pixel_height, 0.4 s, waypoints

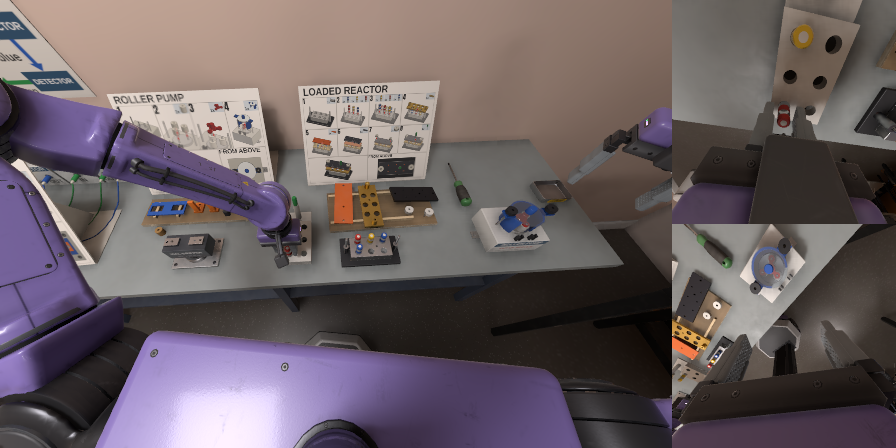R 483 310 265, 0 100 0, 82 0 -57, 94. L -132 568 263, 0 100 0, 100 0 5, 28. Base. Head 5 59. Camera 621, 0 85 52, 100 0 0

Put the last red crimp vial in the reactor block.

R609186311 L287249053500500500484 B500500500
